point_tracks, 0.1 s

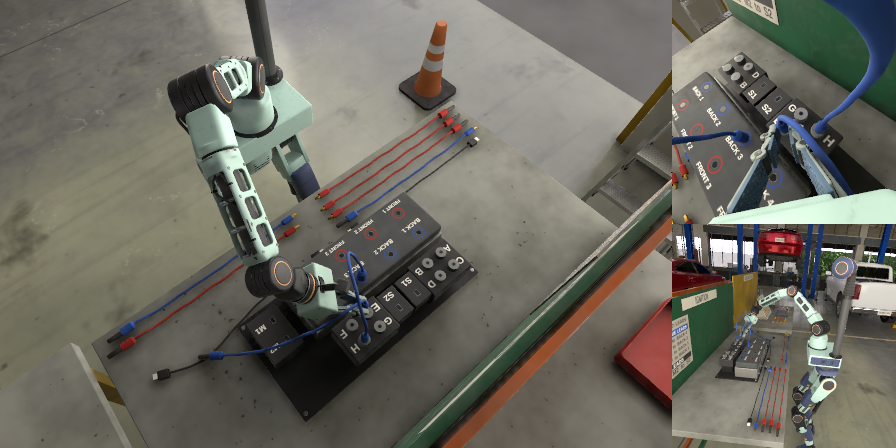R 51 185 1009, 61 32 73, 15 85 -50, 16. Base. Camera 1161, -1 -50 -87
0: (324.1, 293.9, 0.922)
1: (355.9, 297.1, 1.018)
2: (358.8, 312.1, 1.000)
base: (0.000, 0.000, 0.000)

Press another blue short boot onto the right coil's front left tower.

0: (327.9, 293.6, 0.924)
1: (359.7, 298.7, 1.018)
2: (361.9, 310.1, 1.004)
